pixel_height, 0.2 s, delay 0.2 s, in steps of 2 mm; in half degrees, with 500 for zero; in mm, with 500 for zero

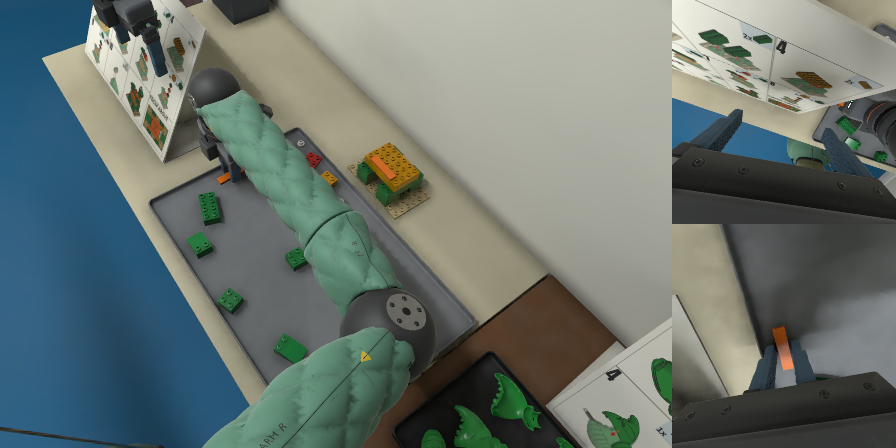R -174 795 623, 0 100 0, 63 0 -78, 22. L -323 597 735, 0 100 0, 70 0 -71, 110. Camera 1594, 4 84 53, 100 -5 0

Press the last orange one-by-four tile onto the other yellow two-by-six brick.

R230169402500501500478 L140051498
